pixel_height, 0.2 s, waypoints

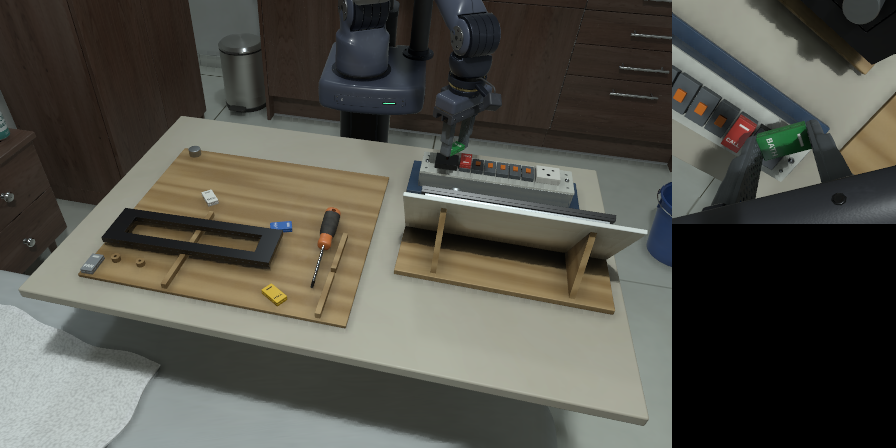R 242 583 939, -2 100 0, -77 -1 -63, 42. Base. Camera 715, 0 64 76, 100 0 0

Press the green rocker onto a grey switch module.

R482141133500464499490 B500500500
